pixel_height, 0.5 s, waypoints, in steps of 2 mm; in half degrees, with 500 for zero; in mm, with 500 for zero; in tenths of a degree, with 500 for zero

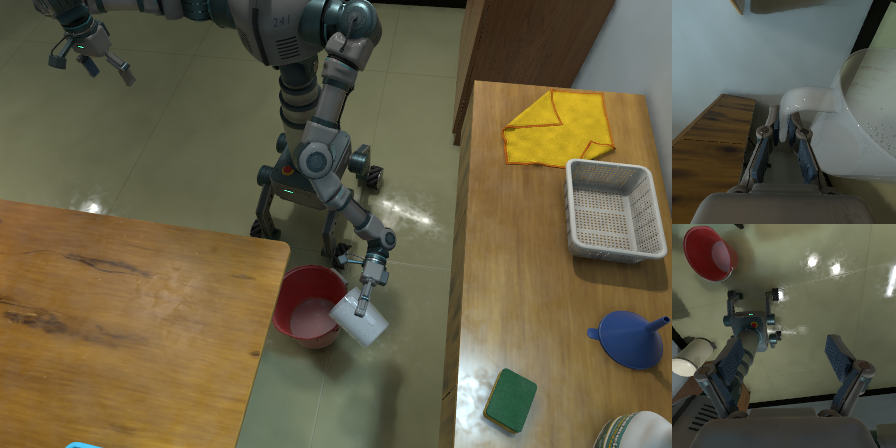R -581 686 836, 0 100 0, -93 0 36, 96. L -3 1141 400, -31 11 -94, -16 97 17, 8. Base. Camera 1712, -5 86 51, 100 6 0

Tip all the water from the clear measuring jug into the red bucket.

R112078513 L386312341532485537492 B500500500
